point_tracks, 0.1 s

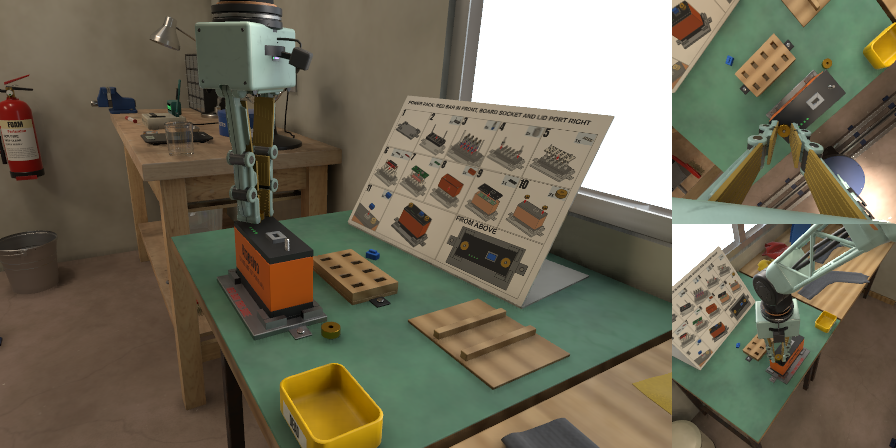R -119 -31 655, -2 94 34, -38 31 -87, 23. Camera 325, 2 -94 -34
0: (250.8, 119.3, 0.615)
1: (262.0, 198.4, 0.674)
2: (246.1, 206.2, 0.636)

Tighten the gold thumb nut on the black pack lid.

0: (250.8, 119.3, 0.615)
1: (264.4, 199.7, 0.668)
2: (243.8, 204.9, 0.642)
